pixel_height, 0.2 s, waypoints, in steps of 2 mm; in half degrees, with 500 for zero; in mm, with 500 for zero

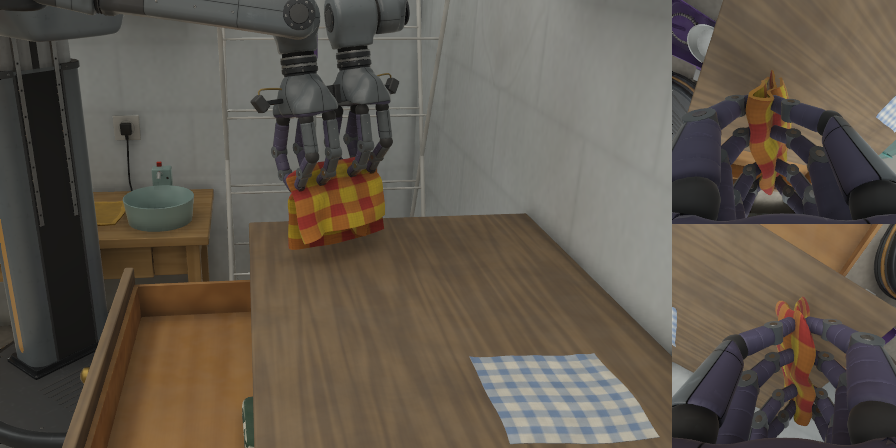R -33 384 1135, 13 98 -17, -58 21 79, 7, tips 23 7 171, 22 33 174, -22 32 174, -22 8 170. L 58 384 1203, 13 97 -18, 58 -22 -78, 3, tips 21 -11 169, 22 -33 174, -22 -34 174, -22 -11 168. Camera 1314, 1 38 93, 100 -1 0

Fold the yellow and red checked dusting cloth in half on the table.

R324183465494483496493t499522485i500456481m500457481r500533473 L370169465495484496497t501482487i500540483m500541483r500470476
